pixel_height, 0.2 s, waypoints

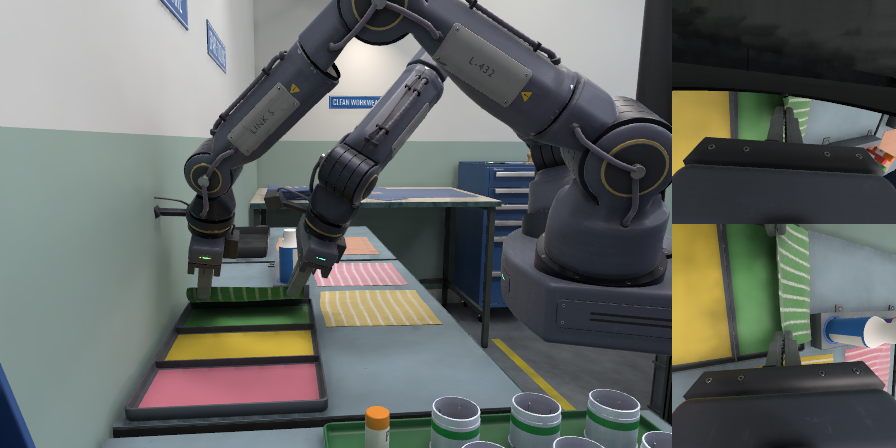R -68 238 799, -39 86 33, -12 -40 91, 2. L -213 237 782, -20 91 37, -12 -40 91, 2. Base. Camera 291, 0 16 99, 100 0 0

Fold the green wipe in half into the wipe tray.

R294293044501500500498 L203295045502500500501 B500500500
